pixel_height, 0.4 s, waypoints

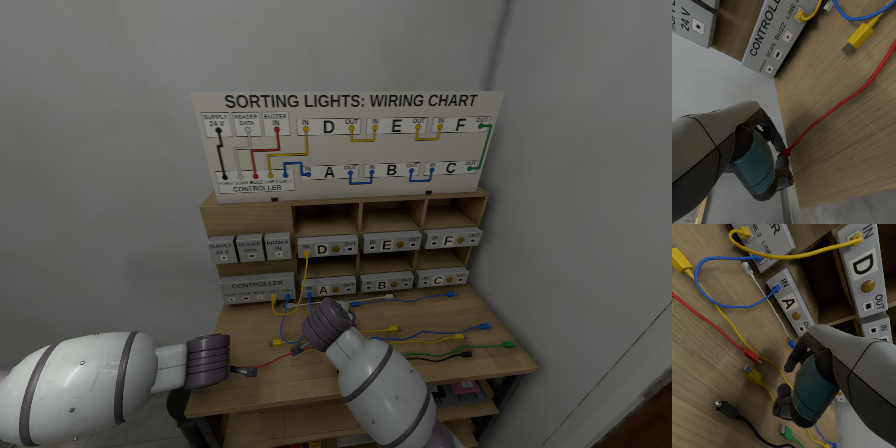R 51 642 482, 46 88 5, -11 0 99, 11, tips 24 36 133, 26 81 135, 9 54 93. L -368 670 378, -45 88 -15, 31 0 -95, 0, tips 24 -43 133, 27 -71 135, 9 -55 83. Base. Head 0 29. Camera 695, 0 48 88, 100 0 0

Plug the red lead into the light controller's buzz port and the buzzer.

R338337050500507499499t500500500i500499500m499500500 L182385025500500500501t500498499i500503499m500500501 B500500500
